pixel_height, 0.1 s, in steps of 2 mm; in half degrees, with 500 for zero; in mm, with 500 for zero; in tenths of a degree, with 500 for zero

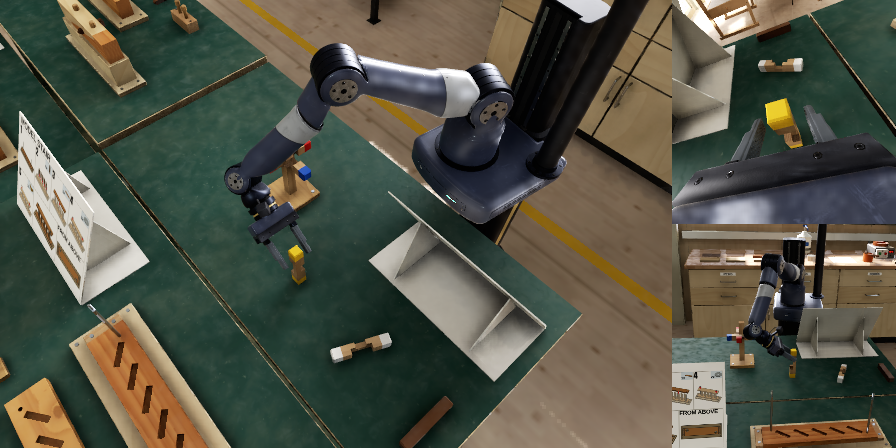R -103 1008 588, 53 57 -63, -76 0 -65, 58. Base. Camera 1902, 0 83 56, 100 0 0

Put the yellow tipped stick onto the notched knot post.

R294255447504500504500 B500500500
